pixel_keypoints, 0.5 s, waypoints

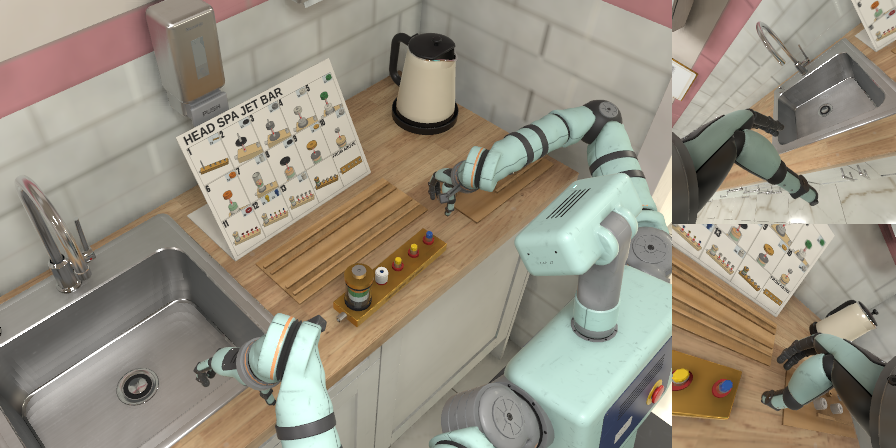R 229 -46 1420, 0 69 73, -35 -68 64, 42, tips 13 12 105, 20 66 105, 5 67 105. L -139 234 940, 0 68 73, 93 28 -26, 81, tips 13 10 103, 18 -89 104, 3 -90 105. Base. Camera 1118, -1 -68 -73

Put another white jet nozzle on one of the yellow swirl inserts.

R660360590659433584645406585t500500500i500500500m500500500 L394672500435759500372723500 B500500500
